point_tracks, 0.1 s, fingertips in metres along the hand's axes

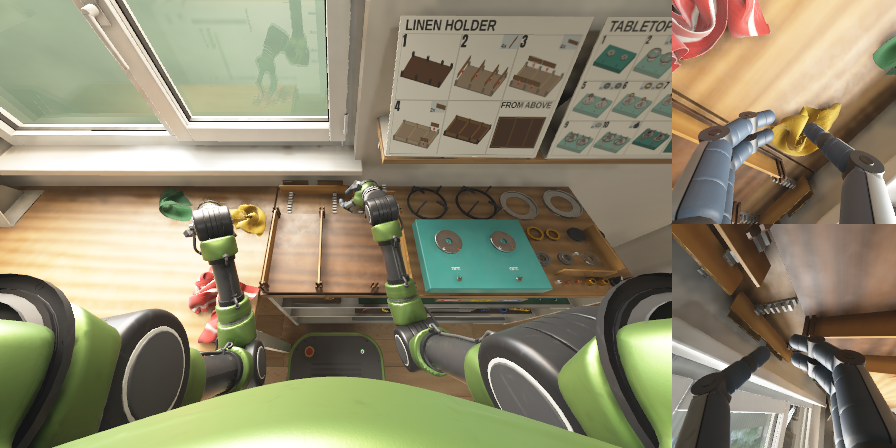R 37 -93 813, -49 3 87, -34 91 -22, 22, tips 0 -24 145, 12 15 146, -12 15 147. L -363 19 738, -17 34 93, -61 -77 17, 32, tips 0 31 146, 12 -18 147, -12 -18 146. Base. Head 0 58. Camera 1559, 0 -53 -85
0: (365.2, 192.3, 0.708)
1: (347.1, 192.3, 0.818)
2: (343.3, 202.4, 0.808)
3 thumb: (0.000, -0.024, 0.145)
4 index: (0.012, 0.015, 0.146)
5 middle: (-0.012, 0.015, 0.147)
10: (212.2, 215.4, 0.626)
11: (220.6, 222.8, 0.742)
12: (228.8, 235.0, 0.733)
13 thumb: (0.000, 0.031, 0.146)
14 index: (0.012, -0.018, 0.147)
15 middle: (-0.012, -0.018, 0.146)
base: (0.000, 0.000, 0.000)
head: (-0.001, 1.013)

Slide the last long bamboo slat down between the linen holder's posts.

0: (355.4, 190.6, 0.734)
1: (336.9, 189.6, 0.839)
2: (333.1, 199.5, 0.829)
10: (212.2, 215.4, 0.626)
11: (220.6, 222.9, 0.742)
12: (228.8, 235.0, 0.733)
14 index: (0.012, -0.019, 0.147)
15 middle: (-0.012, -0.018, 0.147)
